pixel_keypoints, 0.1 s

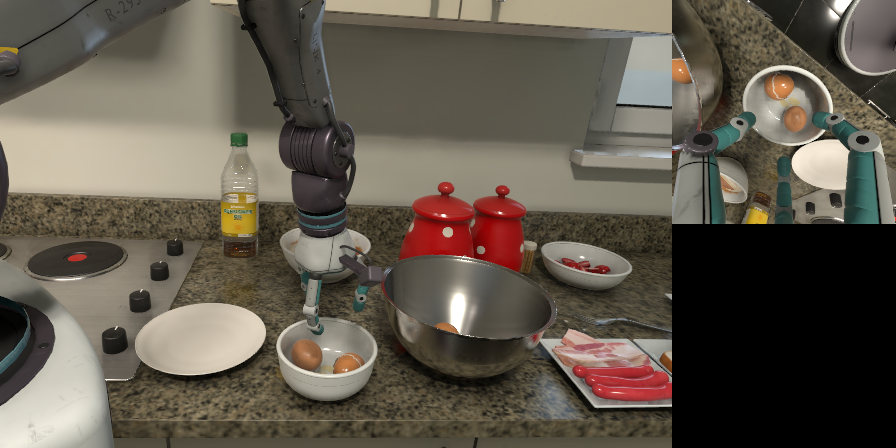R -9 112 638, 5 87 50, -99 12 -10, 63, tips 0 -38 124, 33 19 123, -33 19 123. Camera 458, 6 -94 -35

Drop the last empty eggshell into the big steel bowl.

R490536516527635519465651520t500500500i501500500m500500500
